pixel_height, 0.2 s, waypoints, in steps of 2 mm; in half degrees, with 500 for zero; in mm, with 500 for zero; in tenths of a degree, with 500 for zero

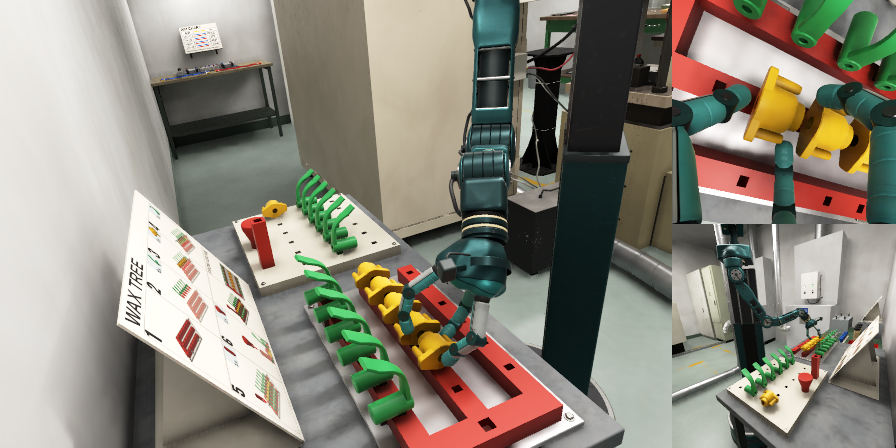R 87 443 497, -49 86 -14, -29 -1 96, 62, tips 0 -40 152, 34 20 152, -34 20 152. Base. Camera 1369, -6 44 90, 99 13 0

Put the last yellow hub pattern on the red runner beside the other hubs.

R434323472501501496501t500500500i500500500m500500500 B500500500
